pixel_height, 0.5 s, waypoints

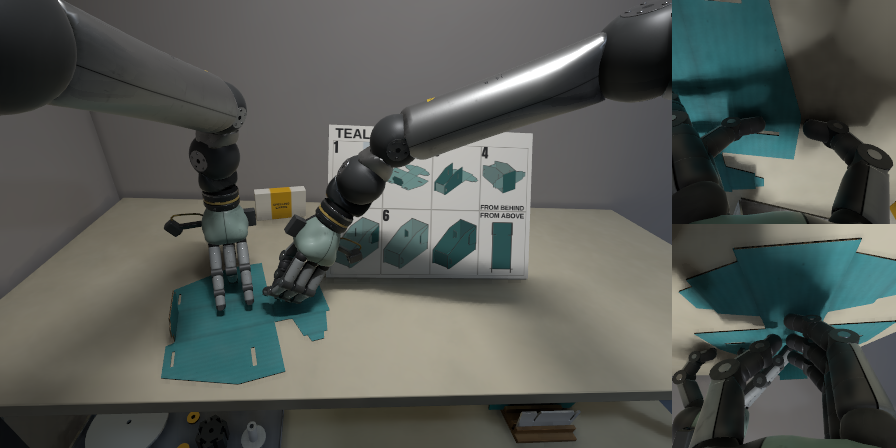R -77 377 403, -54 82 -19, 34 0 -94, 3, tips 0 -11 145, 23 9 147, 0 10 147, -23 10 147. L -182 405 471, 2 100 -5, -33 5 94, 36, tips 0 28 129, 23 -102 130, 0 -26 131, -23 -103 129. Base. Camera 409, 3 52 86, 100 -6 0

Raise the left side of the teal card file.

R280291022500500500499t500500500i500505503m500500500r500500500 L231273000500500500501t500500500i500498498m500500500r500500500 B500500500
